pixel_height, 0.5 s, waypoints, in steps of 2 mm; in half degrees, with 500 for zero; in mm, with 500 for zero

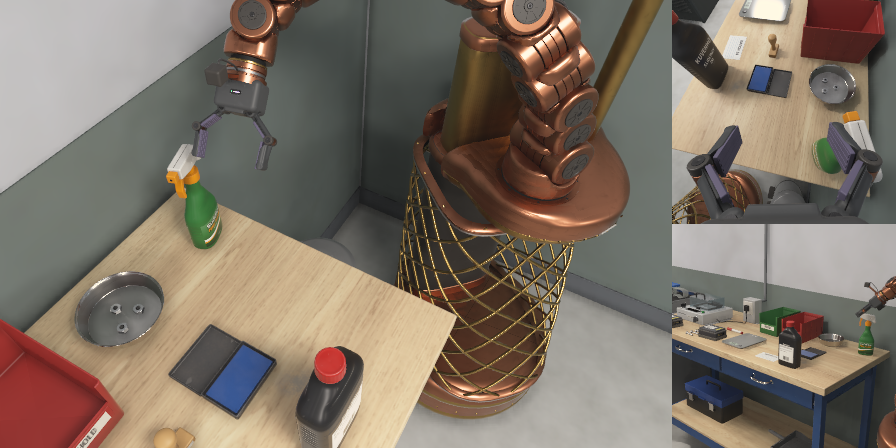R -173 558 595, -21 69 -70, -96 0 28, 96. Camera 1706, 0 77 64, 100 0 0

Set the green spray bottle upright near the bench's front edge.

R196123581503490499500
